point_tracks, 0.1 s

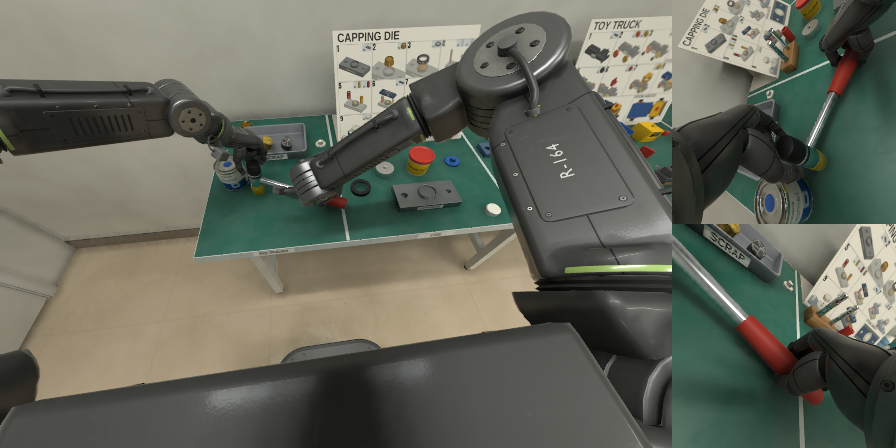R -31 -57 607, 0 55 83, 23 -81 54, 0, tips 13 34 103, 19 47 104, 6 46 103, -9 36 47, -18 35 43. L -208 -145 564, -15 52 84, -67 57 -48, 28, tips 13 -11 105, 13 -67 106, 5 -37 62, -8 -33 55, -18 -33 50. Base. Camera 491, 0 -55 -84
0: (321.0, 167.6, 0.507)
1: (322.4, 204.4, 0.602)
2: (324.3, 198.7, 0.612)
3: (0.013, 0.034, 0.103)
4: (0.019, 0.047, 0.104)
5: (0.006, 0.046, 0.103)
6: (-0.009, 0.036, 0.047)
7: (-0.018, 0.035, 0.043)
10: (242.5, 121.6, 0.464)
11: (243.2, 169.3, 0.553)
12: (259.5, 160.7, 0.576)
13: (0.013, -0.011, 0.105)
14: (0.013, -0.067, 0.106)
15: (0.005, -0.037, 0.062)
16: (-0.008, -0.033, 0.055)
17: (-0.018, -0.033, 0.050)
base: (0.000, 0.000, 0.000)

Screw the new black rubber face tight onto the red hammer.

0: (321.2, 167.4, 0.506)
1: (322.4, 204.1, 0.601)
2: (324.4, 198.5, 0.612)
3: (0.014, 0.045, 0.099)
4: (0.018, 0.041, 0.102)
5: (0.005, 0.042, 0.101)
6: (-0.009, 0.036, 0.046)
10: (241.5, 121.3, 0.462)
11: (247.6, 171.2, 0.551)
12: (256.2, 158.3, 0.576)
13: (0.012, -0.011, 0.105)
14: (0.012, -0.067, 0.106)
17: (-0.017, -0.033, 0.050)
